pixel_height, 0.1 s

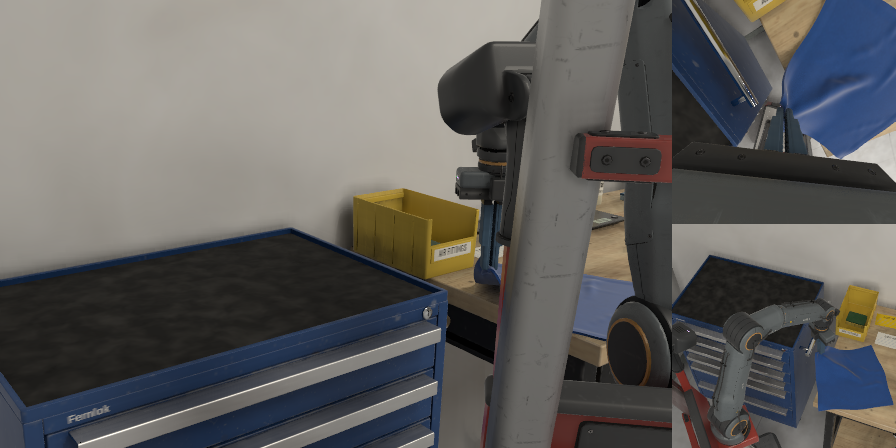R 280 418 1269, 0 100 1, 100 0 3, 4. Camera 508, 1 27 96, 100 -2 0

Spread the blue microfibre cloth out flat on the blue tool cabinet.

R484266099499488500496
